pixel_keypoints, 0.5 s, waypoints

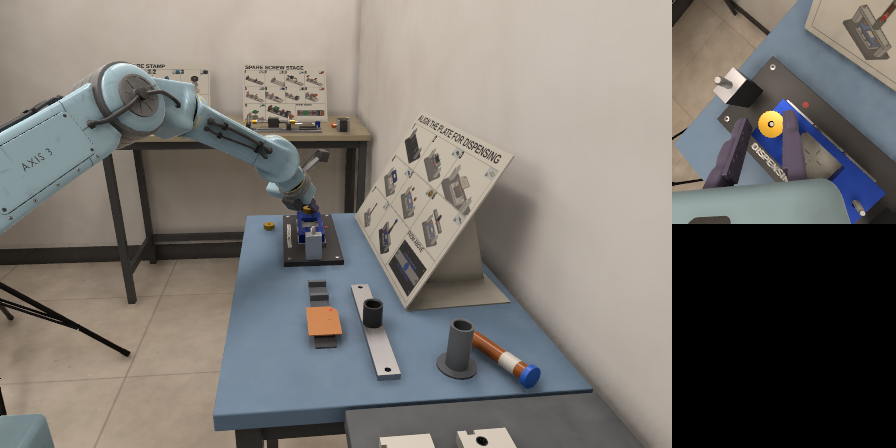R -54 -38 1057, 34 46 82, 86 21 -47, 35. Camera 436, 2 -92 -39

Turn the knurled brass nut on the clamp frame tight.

R478433497466472495490472521
